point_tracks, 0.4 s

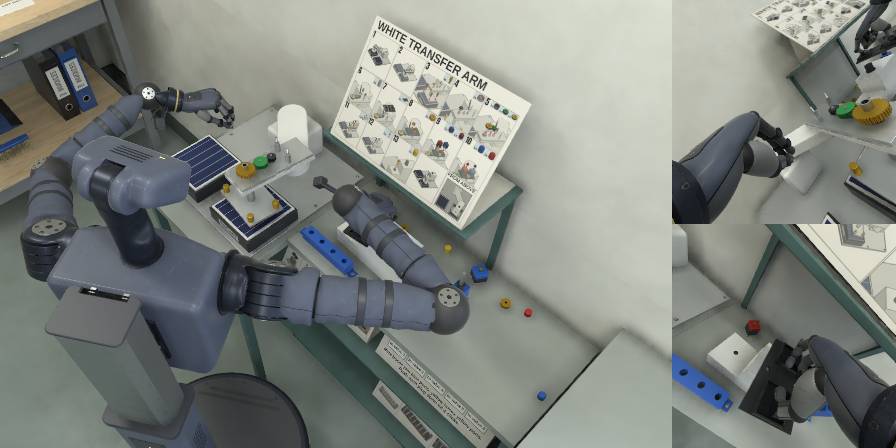R 87 2 1490, 2 62 79, 65 -60 46, 20, tips 17 22 107, 17 69 108, 6 45 63, -10 42 56, -22 42 51. L -296 -276 1653, 52 46 72, -84 44 33, 0, tips 15 -41 124, 23 -50 125, 7 -50 125, -10 -41 61, -22 -40 55. Base. Camera 2101, -2 -62 -78
0: (371.9, 191.7, 1.396)
1: (365.3, 228.6, 1.481)
2: (375.3, 218.8, 1.499)
3: (0.017, 0.022, 0.107)
4: (0.017, 0.069, 0.108)
5: (0.006, 0.045, 0.063)
6: (-0.010, 0.042, 0.056)
7: (-0.022, 0.042, 0.051)
10: (197.2, 95.7, 1.566)
11: (224.4, 124.3, 1.656)
12: (230.1, 120.7, 1.649)
13: (0.015, -0.041, 0.124)
14: (0.023, -0.050, 0.125)
15: (0.007, -0.050, 0.125)
16: (-0.010, -0.041, 0.061)
17: (-0.022, -0.040, 0.055)
base: (0.000, 0.000, 0.000)

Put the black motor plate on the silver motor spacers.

0: (337.2, 174.7, 1.397)
1: (334.2, 210.7, 1.486)
2: (341.3, 205.4, 1.496)
3: (0.018, 0.039, 0.100)
4: (0.020, 0.053, 0.100)
6: (-0.011, 0.042, 0.057)
7: (-0.022, 0.042, 0.050)
10: (197.1, 95.7, 1.567)
11: (224.2, 124.4, 1.656)
12: (229.9, 120.8, 1.650)
13: (0.015, -0.045, 0.123)
14: (0.023, -0.048, 0.124)
15: (0.006, -0.048, 0.124)
16: (-0.010, -0.040, 0.061)
17: (-0.021, -0.040, 0.055)
